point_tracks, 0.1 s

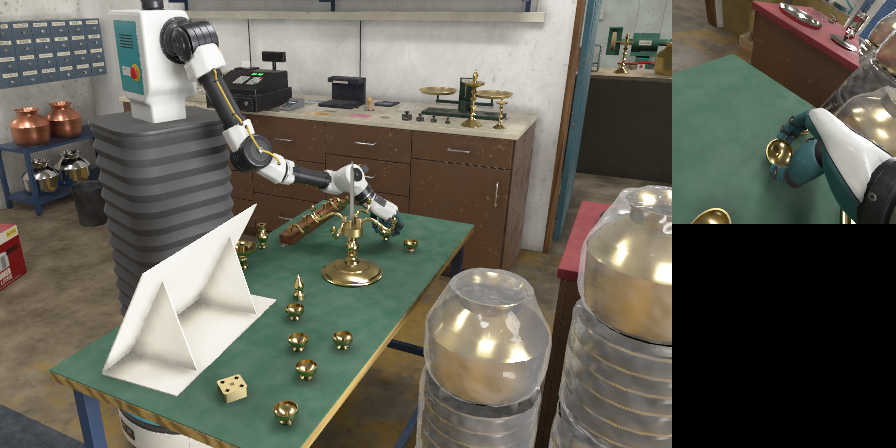R 161 19 1824, 9 81 58, 96 10 -28, 38, tips 15 18 124, 24 71 126, 6 71 125, -10 40 59, -21 40 53. Base. Camera 740, -1 -93 -37
0: (384.3, 197.7, 1.754)
1: (376.7, 228.1, 1.832)
2: (394.6, 230.0, 1.816)
3: (0.015, 0.018, 0.124)
4: (0.024, 0.071, 0.126)
5: (0.006, 0.071, 0.125)
6: (-0.010, 0.040, 0.059)
7: (-0.021, 0.040, 0.053)
base: (0.000, 0.000, 0.000)

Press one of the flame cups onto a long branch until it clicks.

0: (384.4, 196.9, 1.753)
1: (379.0, 227.6, 1.829)
2: (392.3, 229.0, 1.817)
3: (0.016, 0.039, 0.120)
4: (0.023, 0.060, 0.123)
5: (0.006, 0.061, 0.122)
6: (-0.010, 0.041, 0.057)
